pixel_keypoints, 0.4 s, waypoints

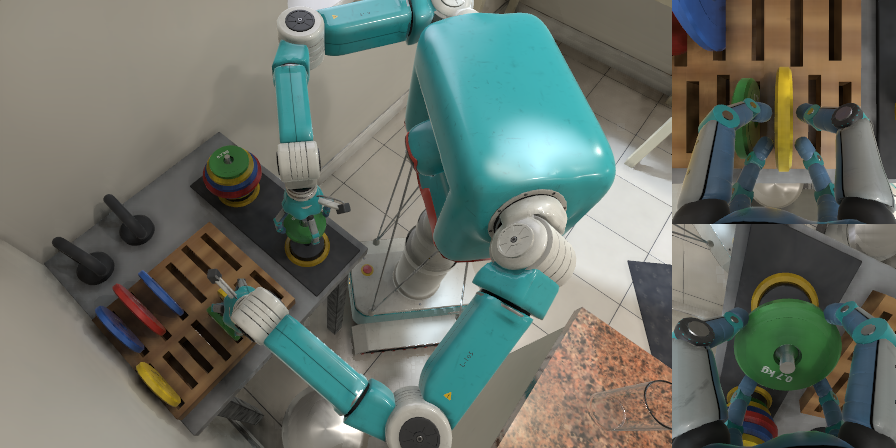R -68 -7 904, -1 48 88, -91 35 -21, 86, tips 0 -48 123, 52 0 123, 0 51 123, -47 0 123. L -203 170 845, -39 11 91, 2 -99 13, 34, tips 0 24 123, 24 0 123, 0 -24 123, -24 0 123. Base. Camera 1670, 2 -47 -88

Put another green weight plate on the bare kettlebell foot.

R466463537487495531451516535t500527494i460495490m498461491r541496487 L411627510401601508399640508t500500500i500500500m500500500r501500499 B500500500
